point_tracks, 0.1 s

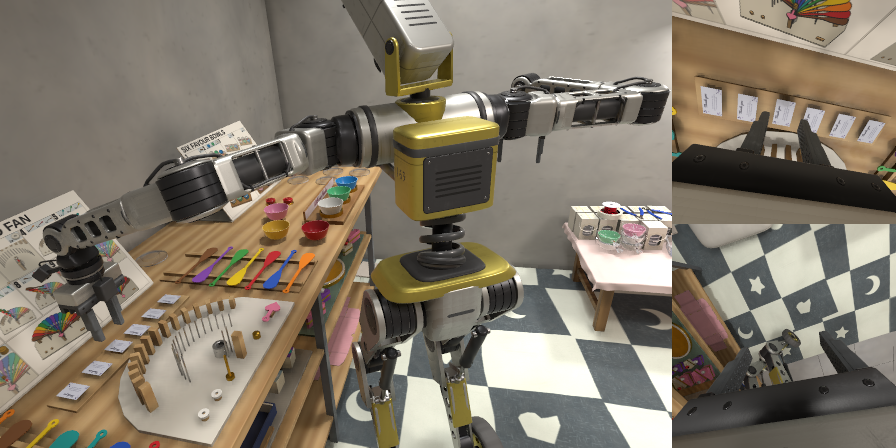R 549 -198 1205, 10 90 43, 92 9 -39, 95. L -459 207 808, 10 90 43, 28 -44 86, 40. Base. Camera 552, -9 -90 -43
0: (521.8, 116.7, 1.153)
1: (497.2, 156.6, 1.227)
2: (538.9, 157.6, 1.182)
10: (85.8, 275.6, 0.757)
11: (118.4, 316.3, 0.834)
12: (95.4, 335.9, 0.782)
base: (0.000, 0.000, 0.000)

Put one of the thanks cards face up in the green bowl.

10: (92.4, 283.6, 0.765)
11: (123.5, 323.5, 0.841)
12: (101.2, 343.3, 0.790)
